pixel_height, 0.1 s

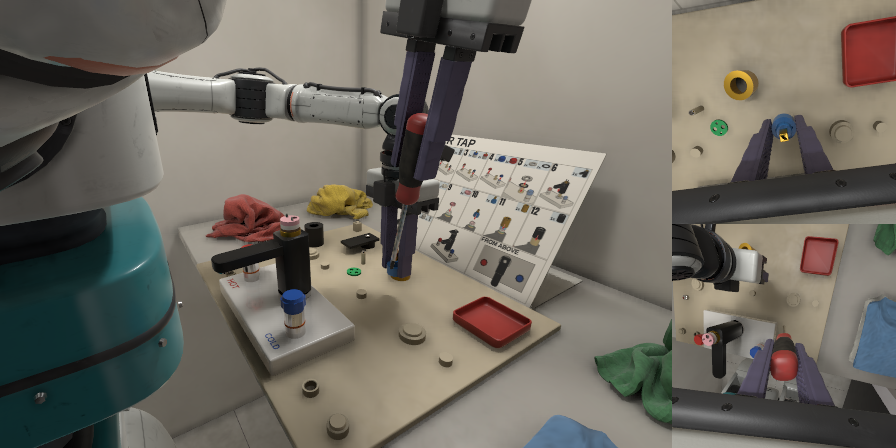R 85 79 390, -11 98 18, 52 21 -83, 29. L 103 302 563, 0 100 0, 53 0 -85, 32. Base. Camera 382, -1 36 93, 100 2 0

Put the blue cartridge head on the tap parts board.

R413160303500500500472 L395276055500500500469 B500500500
